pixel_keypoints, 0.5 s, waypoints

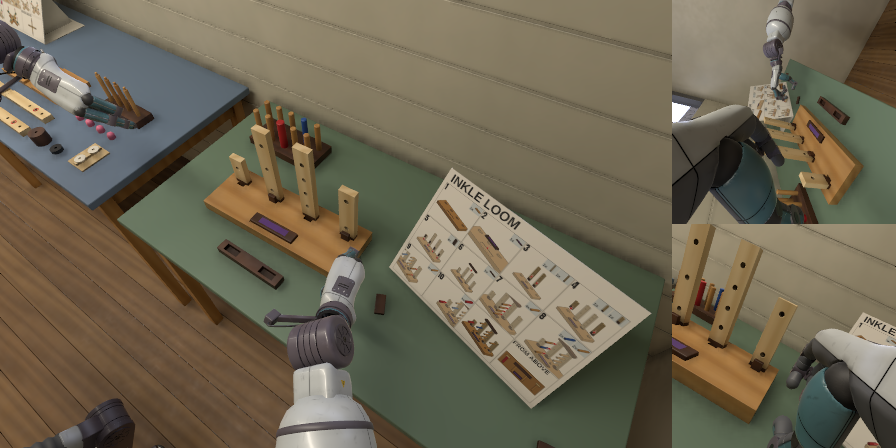R 16 130 844, 5 22 97, 41 -89 18, 24, tips 24 27 133, 25 89 136, 9 54 93. L -504 -247 885, 46 17 87, -74 -46 48, 37, tips 21 -19 153, 21 -97 155, 9 -54 93. Base. Camera 1637, -3 -59 -81

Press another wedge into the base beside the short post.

R516615493508618501525595493t500500500i500500500m500500500 L228305500278335500290347500t500500500i500500500m500500500
